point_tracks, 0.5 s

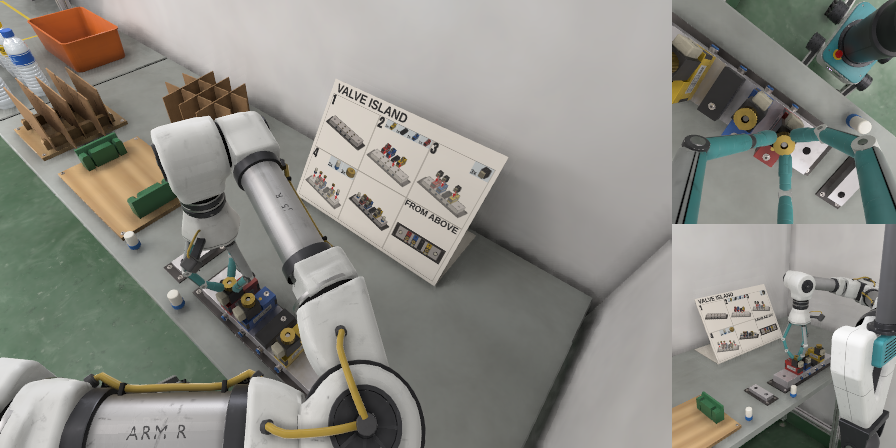R -193 105 684, -4 66 75, -82 -45 35, 19, tips 0 -16 198, 15 6 199, -13 10 199. Base. Camera 696, 2 -66 -75
0: (215.3, 239.8, 0.593)
1: (236.2, 286.7, 0.677)
2: (220.6, 275.8, 0.691)
3: (0.000, -0.016, 0.198)
4: (0.015, 0.006, 0.199)
5: (-0.013, 0.010, 0.199)
base: (0.000, 0.000, 0.000)

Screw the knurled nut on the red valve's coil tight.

0: (215.1, 239.3, 0.594)
1: (233.0, 284.4, 0.680)
2: (224.0, 277.2, 0.689)
3: (0.001, -0.004, 0.195)
4: (-0.008, 0.007, 0.192)
5: (-0.001, -0.009, 0.191)
